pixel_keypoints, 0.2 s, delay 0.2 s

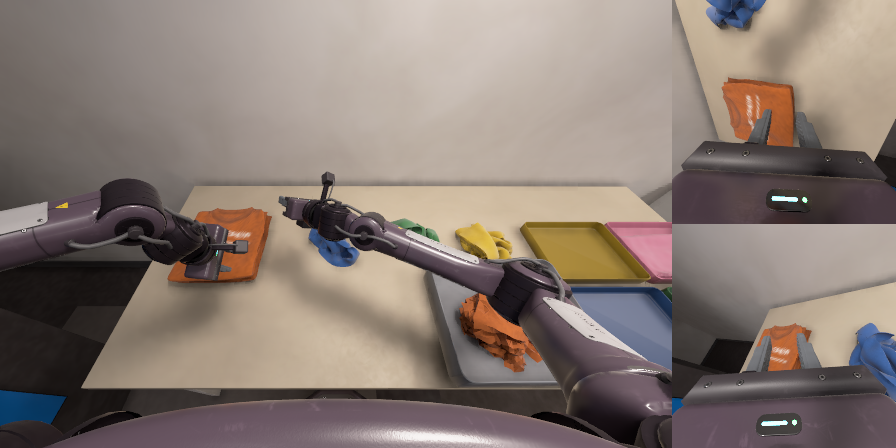R -129 -64 671, -61 -29 74, 76 3 64, 36. L -267 87 592, -1 30 95, -9 95 -30, 35. Base. Head 0 50. Camera 765, 0 -64 -77

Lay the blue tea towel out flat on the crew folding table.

R494474588461471582476462572 L366537501389568500394535500 B500500500
